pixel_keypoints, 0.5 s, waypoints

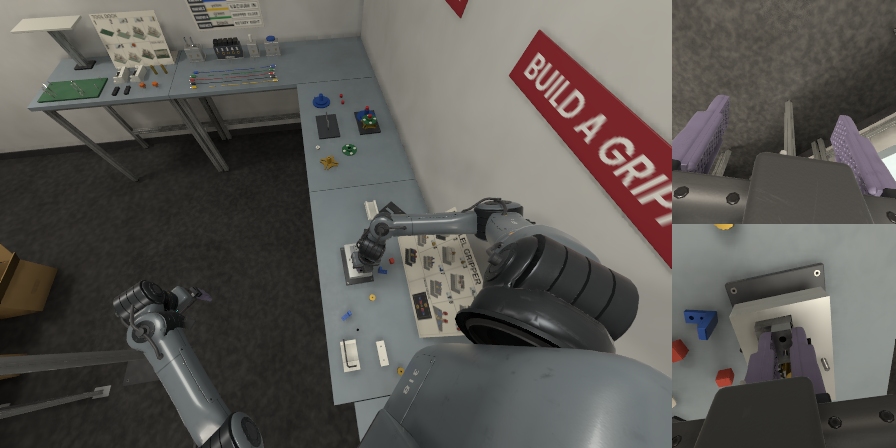R 99 169 883, -7 46 89, -99 10 -12, 16. L -440 266 689, 0 45 89, 64 -69 35, 94. Base. Camera 1831, 0 -45 -89

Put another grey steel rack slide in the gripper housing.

R527548506526562504521563508 L331620500 B500500500
